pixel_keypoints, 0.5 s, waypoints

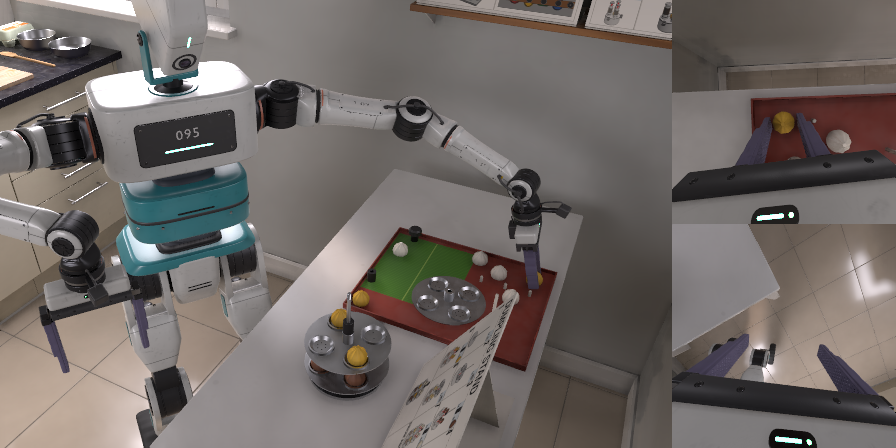R -417 230 1107, -2 83 56, -89 24 -38, 128. L 492 132 1517, 24 85 46, -35 52 -78, 47. Base. Camera 1758, 2 -83 -56

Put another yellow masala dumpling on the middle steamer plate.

R257613500 L691517500695589502697567498 B500500500
